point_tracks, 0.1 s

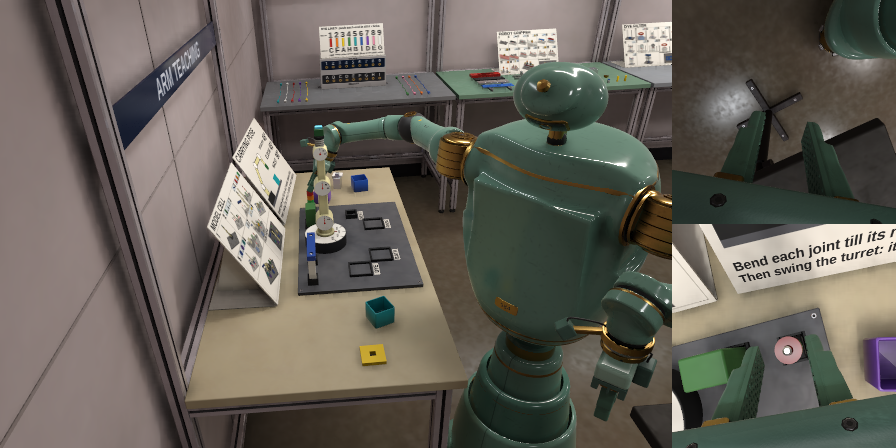R -90 -135 1771, -42 80 43, -1 -48 88, 36. L 441 293 813, 5 86 50, 63 -42 66, 33. Base. Camera 1727, -5 -87 -50
0: (323.5, 155.9, 1.719)
1: (309.6, 188.2, 1.746)
2: (310.1, 181.8, 1.795)
10: (622.3, 348.1, 0.753)
11: (609.2, 392.1, 0.830)
12: (600.4, 413.2, 0.795)
base: (0.000, 0.000, 0.000)

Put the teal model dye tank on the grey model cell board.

0: (326.8, 153.4, 1.696)
1: (312.6, 186.1, 1.724)
2: (315.3, 180.5, 1.774)
10: (622.5, 348.2, 0.753)
11: (609.3, 392.2, 0.830)
12: (600.6, 413.2, 0.795)
